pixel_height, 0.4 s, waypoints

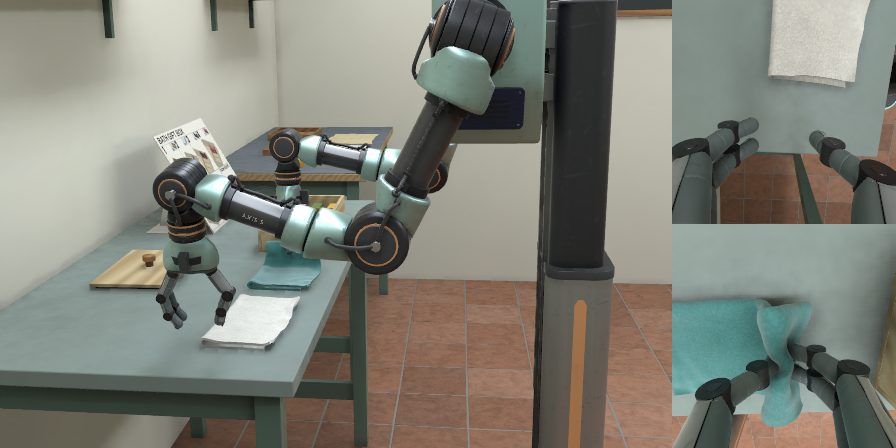R -116 511 1858, 0 100 -1, 14 1 99, 4, tips 0 -11 144, 12 10 145, -12 10 145. L -238 478 1313, 3 98 17, 99 -1 -14, 50, tips 0 34 146, 12 -33 147, -12 -33 147. Base. Camera 563, -1 24 97, 100 2 0

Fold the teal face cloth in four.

R288242065500500500496t500517492i500487495m500487495 L198316085500500500499t500501500i500500500m500500500 B500500500
